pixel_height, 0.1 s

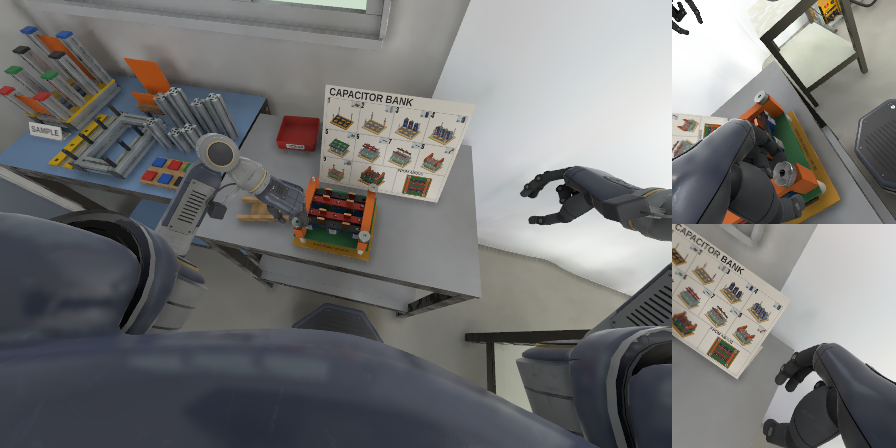R 389 376 231, -13 98 17, 11 -15 98, 40, tips 16 19 124, 24 74 126, 6 75 126, -10 40 66, -22 39 59. L -114 520 270, 0 100 0, -98 0 22, 25, tips 15 -20 124, 14 -77 125, 6 -43 74, -10 -40 66, -21 -39 59. Base. Head 12 63. Camera 660, 0 89 45, 100 0 0

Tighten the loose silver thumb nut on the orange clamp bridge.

R533205284500500500499t500500500i500500500m500500500r500500500l500500499 L289222140500500500498t500500500i500504500m500500500r500500500l501500500 B500500500 E499500
